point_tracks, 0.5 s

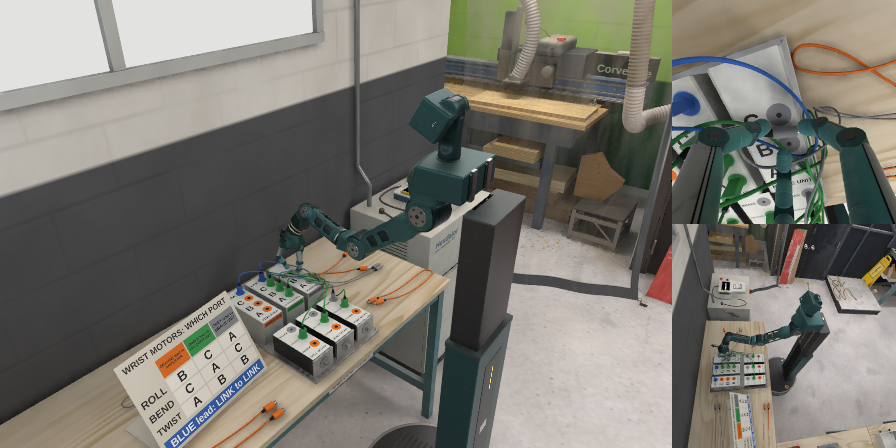R -164 163 2012, 3 88 48, 100 -4 2, 37, tips 0 -27 153, 23 13 153, -24 14 152. Base. Camera 1252, -2 -88 -48
0: (291.1, 238.1, 1.955)
1: (285.8, 264.9, 2.012)
2: (300.5, 264.2, 2.013)
3: (0.000, -0.027, 0.153)
4: (0.023, 0.013, 0.153)
5: (-0.024, 0.014, 0.152)
base: (0.000, 0.000, 0.000)

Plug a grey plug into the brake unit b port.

0: (291.4, 240.6, 1.960)
1: (286.2, 267.1, 2.018)
2: (300.7, 266.9, 2.017)
3: (0.000, -0.026, 0.153)
4: (0.023, 0.014, 0.153)
